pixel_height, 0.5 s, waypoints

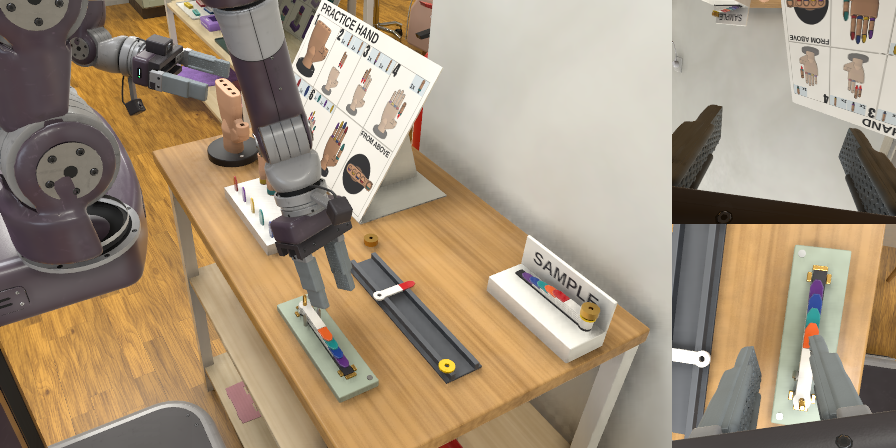R -4 585 645, 27 92 -27, -69 0 -72, 40. L -211 441 1017, 96 18 -22, 21 3 98, 94. Base. Camera 668, 0 59 81, 100 0 0

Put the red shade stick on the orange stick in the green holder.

R367269086500433500500 L211078227500500500500 B500500500
